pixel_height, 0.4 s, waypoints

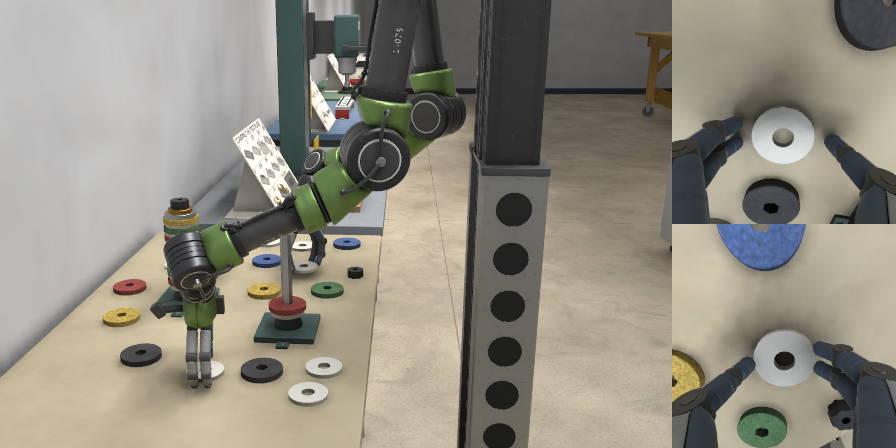R -86 600 1649, 0 100 0, 69 0 73, 61, tips 0 -39 146, 12 39 146, -12 39 147. L -243 616 1155, 0 100 -1, -5 1 100, 86, tips 0 52 145, 12 -51 146, -12 -51 146. Base. Camera 631, 0 29 96, 100 1 0

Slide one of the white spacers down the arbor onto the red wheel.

R302259037500500500485t500504500i500497500m500496500 L204365015501500500501t500500500i500500501m500500500 B500500500
